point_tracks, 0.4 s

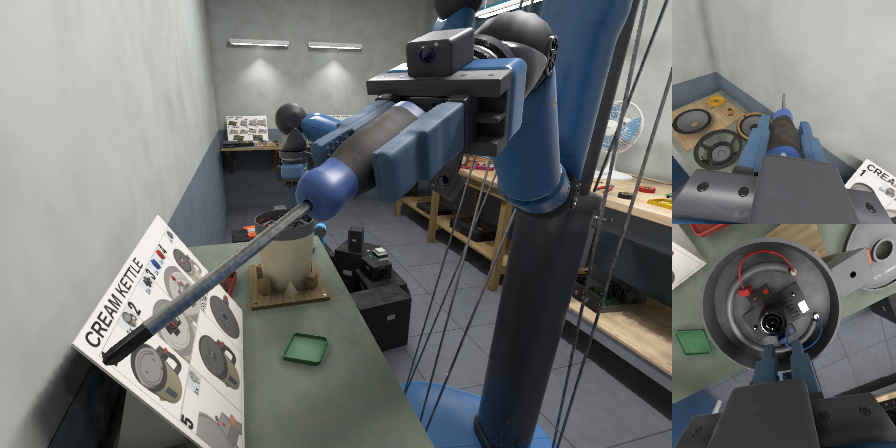R -98 -38 915, 3 93 36, 8 -36 93, 19. L 15 -34 200, -64 53 -56, -75 -24 62, 33. Base. Camera 507, 1 -94 -35
0: (293.6, 162.2, 0.871)
1: (295.7, 210.9, 0.897)
2: (298.5, 206.0, 0.933)
10: (455.8, 93.9, 0.267)
11: (326.5, 157.2, 0.217)
12: (401.7, 170.1, 0.184)
base: (0.000, 0.000, 0.000)

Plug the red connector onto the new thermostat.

0: (285.7, 162.2, 0.860)
1: (286.3, 211.2, 0.890)
2: (288.9, 205.8, 0.926)
10: (456.0, 93.6, 0.267)
11: (347.4, 160.2, 0.206)
12: (376.0, 165.0, 0.194)
